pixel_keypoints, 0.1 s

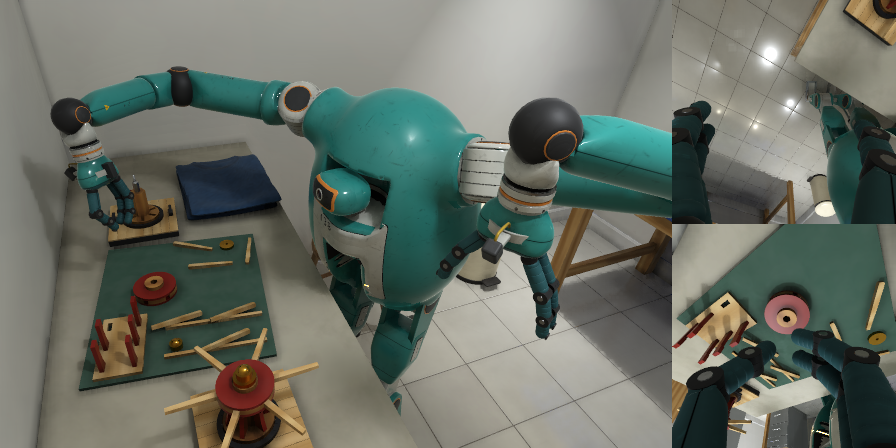R -479 -7 1026, 19 88 43, 27 -47 84, 14, tips 0 -16 145, 12 15 146, -12 15 147. L 211 96 627, -4 82 57, -75 -40 53, 126, tips 0 75 145, 12 -74 147, -12 -74 147. Base. Camera 792, 4 -82 -57

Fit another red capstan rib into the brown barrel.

R263439464276525457291512462t500500500i500500500m500501499 L678495500608567500708646500 B500500500
